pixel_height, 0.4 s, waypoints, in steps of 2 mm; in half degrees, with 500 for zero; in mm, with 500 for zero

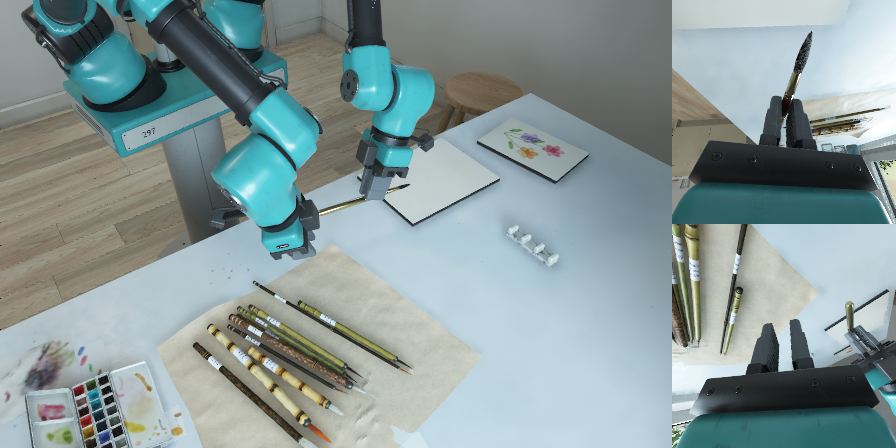R -58 587 559, 27 93 25, -8 -24 97, 18. L 63 616 721, -25 94 -25, 42 -13 -90, 10. Camera 1445, -1 70 72, 100 1 0

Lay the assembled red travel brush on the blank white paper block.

R297308428483553512498 L434162412512482506490
